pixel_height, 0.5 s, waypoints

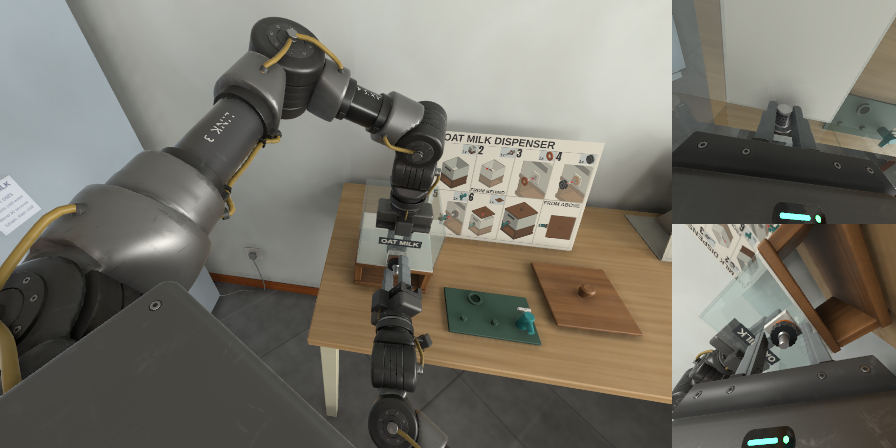R 132 522 384, 16 0 99, -42 90 7, 48. L 141 516 438, -2 100 -8, 99 1 -16, 21. Base. Camera 654, 0 71 71, 100 0 0

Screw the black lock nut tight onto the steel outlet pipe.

R395269132482500396500 L396247138500500500479 B500500500
